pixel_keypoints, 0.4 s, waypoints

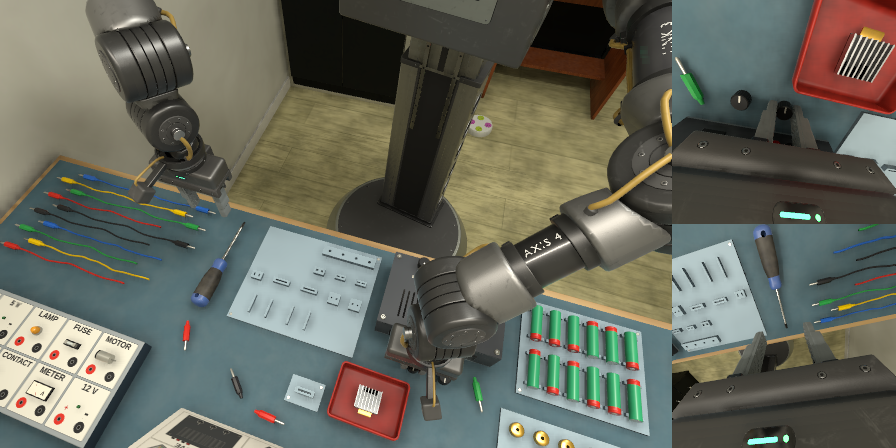R -228 -35 691, 1 53 85, -95 -27 18, 52. L 137 246 674, 1 53 85, -95 -26 17, 21. Base. Camera 719, -2 -53 -85

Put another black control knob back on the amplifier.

L592673452573698457585704462 B500500500
